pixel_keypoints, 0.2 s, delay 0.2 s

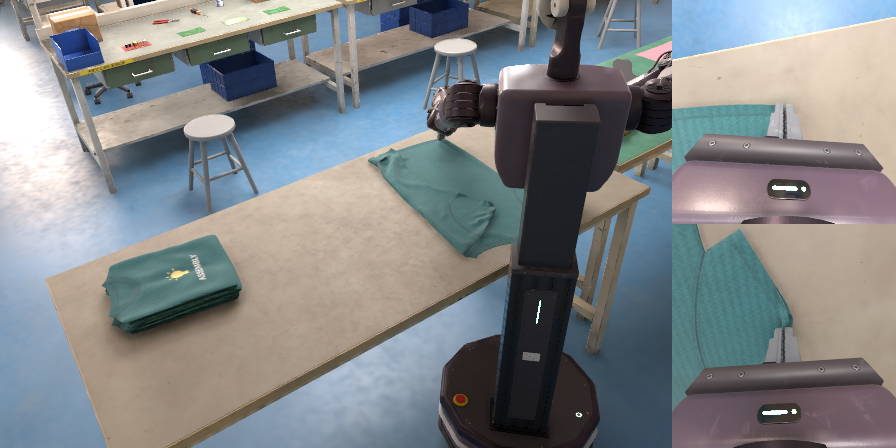R 729 -115 2013, 0 71 71, 92 -28 28, 3. L 411 -342 2368, -4 54 84, 95 -23 19, 3. Base. Camera 1147, -8 -81 -58

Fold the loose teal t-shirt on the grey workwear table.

R727397495713441494721438495 L609337500605367499602369500 B500500500
